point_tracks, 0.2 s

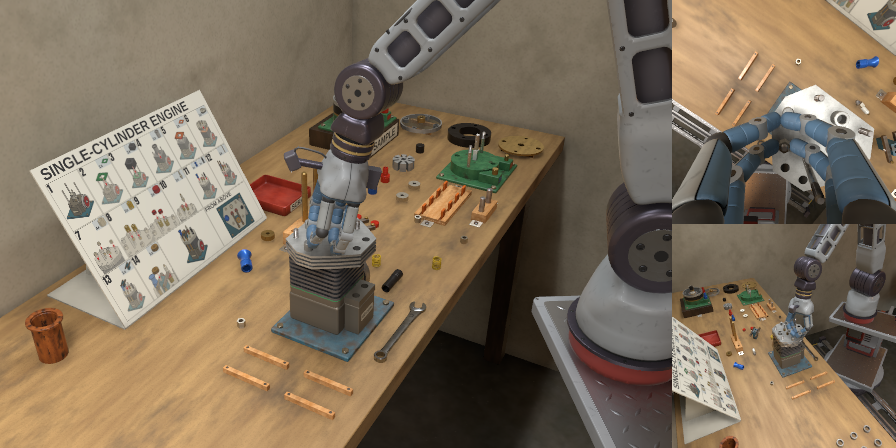R -18 25 1060, -25 84 49, -12 -53 84, 0, tips 18 -10 142, 18 4 141, -18 14 146, -18 -13 146. Base. Camera 761, 0 -86 -52
0: (343.3, 170.8, 1.002)
1: (323.8, 242.6, 1.052)
2: (322.5, 235.5, 1.069)
3: (0.018, -0.010, 0.142)
4: (0.018, 0.004, 0.141)
5: (-0.018, 0.014, 0.146)
6: (-0.018, -0.013, 0.146)
base: (0.000, 0.000, 0.000)

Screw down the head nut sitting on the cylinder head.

0: (349.1, 170.6, 1.007)
1: (326.8, 243.8, 1.049)
2: (321.9, 236.9, 1.065)
3: (0.018, -0.009, 0.141)
5: (-0.018, 0.014, 0.145)
6: (-0.018, -0.013, 0.145)
